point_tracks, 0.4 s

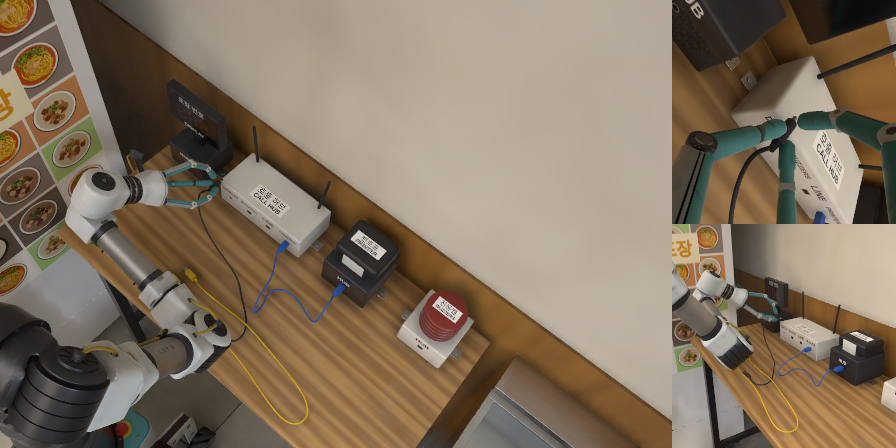R -302 -96 1448, 60 -12 79, 80 11 -59, 15, tips 0 -4 204, 17 10 200, -13 11 206. Base. Camera 1335, 10 -50 -86
0: (166.1, 185.9, 1.354)
1: (202.7, 181.9, 1.459)
2: (212.6, 183.0, 1.438)
3: (0.000, -0.004, 0.204)
4: (0.017, 0.010, 0.200)
5: (-0.013, 0.011, 0.206)
base: (0.000, 0.000, 0.000)

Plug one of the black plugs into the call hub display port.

0: (170.9, 167.3, 1.391)
1: (215.4, 172.8, 1.476)
2: (219.5, 174.2, 1.461)
3: (0.000, -0.002, 0.203)
4: (0.016, 0.009, 0.199)
5: (-0.009, 0.007, 0.205)
